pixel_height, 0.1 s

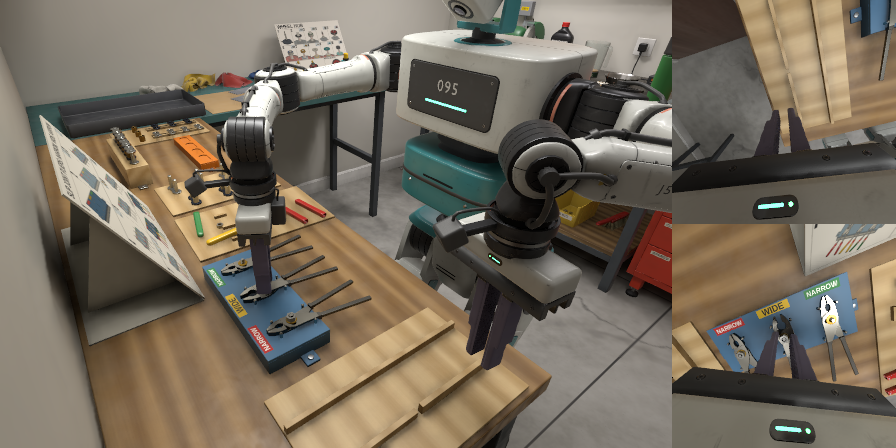R -123 464 559, 0 100 0, -9 0 100, 21. L 189 408 357, 0 100 0, -47 0 88, 15. Base. Camera 521, 0 53 85, 100 -1 0

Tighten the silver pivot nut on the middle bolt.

R263280057500448500500 L483350113 B500500500
